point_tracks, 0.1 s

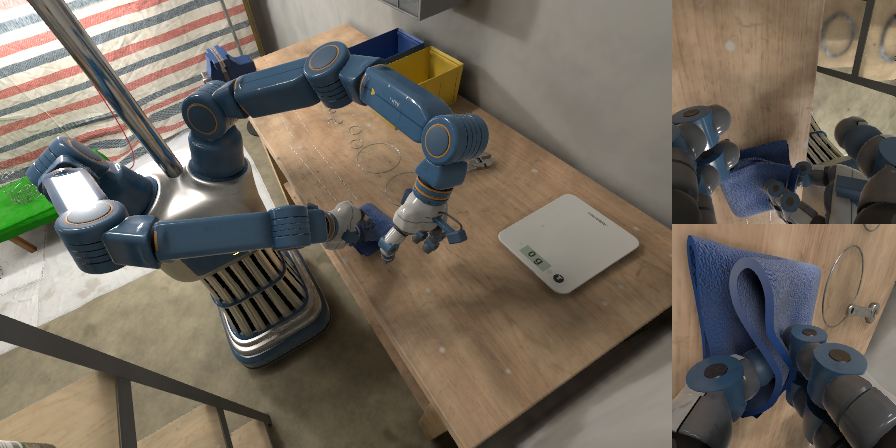R 56 4 725, 62 -2 78, 41 -84 -35, 0, tips 0 -11 115, 16 8 120, -17 8 119. L 135 41 606, -17 76 63, -82 25 -52, 69, tips 0 47 116, 15 -45 117, -15 -45 117. Camera 642, -14 -59 -80
0: (325.2, 225.9, 0.631)
1: (357.8, 228.4, 0.728)
2: (361.7, 220.9, 0.721)
3: (0.000, -0.011, 0.115)
4: (0.016, 0.008, 0.120)
5: (-0.017, 0.008, 0.119)
10: (429.4, 192.7, 0.531)
11: (389.4, 251.8, 0.583)
12: (422.8, 238.4, 0.630)
13: (0.000, 0.047, 0.116)
14: (0.015, -0.045, 0.117)
15: (-0.015, -0.045, 0.117)

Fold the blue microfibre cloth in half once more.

0: (322.2, 231.3, 0.634)
1: (354.7, 232.7, 0.732)
2: (358.4, 225.2, 0.725)
3: (0.000, 0.000, 0.108)
4: (0.015, -0.002, 0.114)
5: (-0.016, -0.002, 0.114)
10: (429.5, 192.8, 0.531)
11: (389.4, 251.8, 0.583)
12: (422.9, 238.4, 0.630)
